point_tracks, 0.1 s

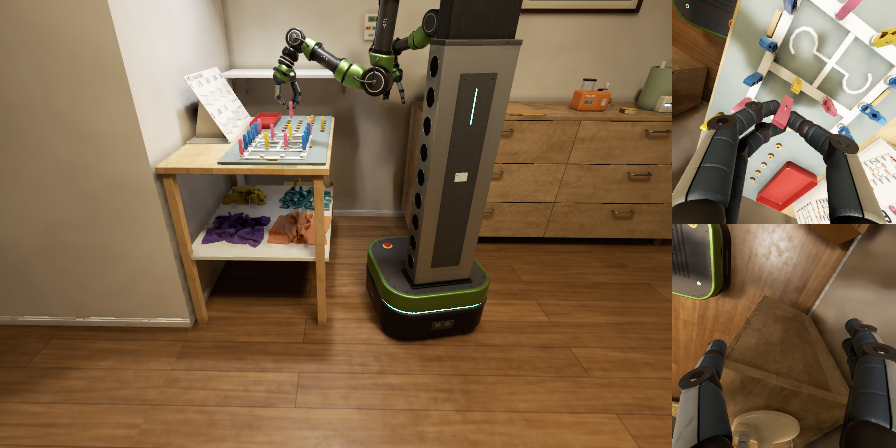R 307 -659 1880, 6 86 50, -50 -41 76, 126, tips 0 -75 146, 12 74 147, -12 74 147. L -187 -481 1443, 11 85 51, -91 30 -30, 0, tips 0 9 144, 12 -12 146, -12 -3 145. Base. Camera 1188, 0 -88 -48
0: (393.9, 73.4, 1.820)
1: (402.2, 100.0, 1.825)
2: (384.8, 95.9, 1.936)
3: (0.000, -0.075, 0.146)
4: (0.012, 0.074, 0.147)
5: (-0.012, 0.074, 0.147)
10: (283.2, 72.4, 1.381)
11: (286.4, 104.6, 1.440)
12: (291.2, 103.6, 1.446)
13: (0.000, 0.009, 0.144)
14: (0.012, -0.012, 0.146)
15: (-0.012, -0.003, 0.145)
base: (0.000, 0.000, 0.000)

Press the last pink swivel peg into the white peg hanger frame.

0: (393.8, 73.4, 1.820)
1: (402.1, 99.9, 1.825)
2: (384.8, 95.9, 1.936)
10: (287.0, 74.3, 1.325)
11: (290.4, 107.8, 1.381)
12: (295.3, 106.7, 1.387)
13: (0.000, -0.003, 0.139)
14: (0.012, 0.001, 0.140)
15: (-0.012, 0.002, 0.142)
